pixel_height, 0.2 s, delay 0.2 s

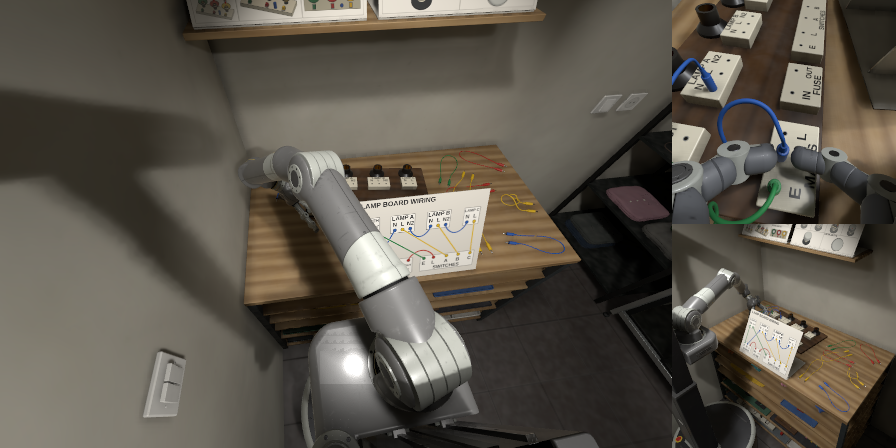R -64 810 679, 75 65 11, 14 0 -99, 11, tips 0 -18 158, 30 125 157, 0 16 160, -30 125 157. Base. Head -9 55. Camera 876, 0 82 57, 100 0 0

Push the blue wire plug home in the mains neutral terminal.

R320196083502500489501t500500500i500500500m500500500r500500500 B500500500
